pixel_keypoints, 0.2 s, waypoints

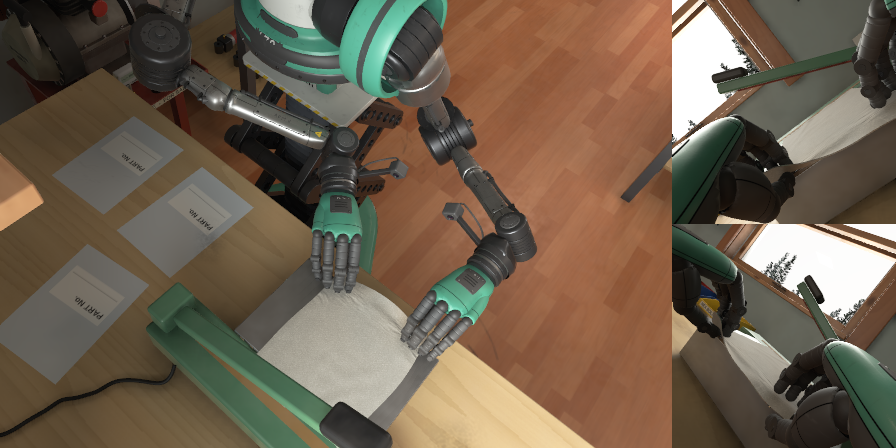R 13 88 868, -7 96 26, 6 26 -96, 22, tips 16 31 124, 21 68 125, 4 68 126, -12 64 122, -27 65 109. L 119 168 826, -53 78 33, 47 -5 88, 1, tips 17 -49 119, 20 -65 124, 4 -66 123, -12 -65 122, -28 -85 110. Camera 839, 9 -55 -83

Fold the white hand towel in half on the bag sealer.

R514474500508579489509586514t503530486i499481494m500490496r500497500l500498500 L624576503579661502575665507t503478486i500520493m500508498r500502500l500499500
